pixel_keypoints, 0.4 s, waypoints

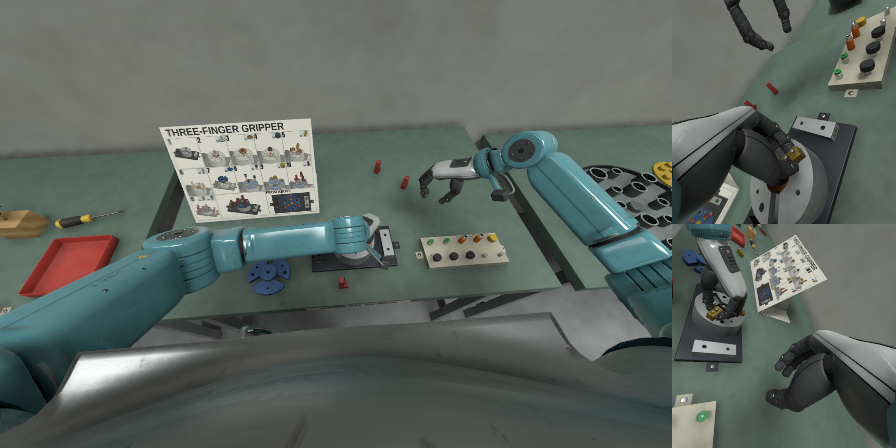R 269 -77 611, 0 53 85, -81 -49 31, 30, tips 15 24 125, 24 69 126, 7 70 125. L 87 50 643, 2 53 85, -45 76 -47, 11, tips 14 -32 124, 23 -58 125, 6 -58 125. Base. Camera 651, 0 -53 -85

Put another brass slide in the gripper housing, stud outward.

R616407500606464498587449502t500500500i500500500m500500500 L534490502526533498532517504t500501500i500499500m500499500 B500500500
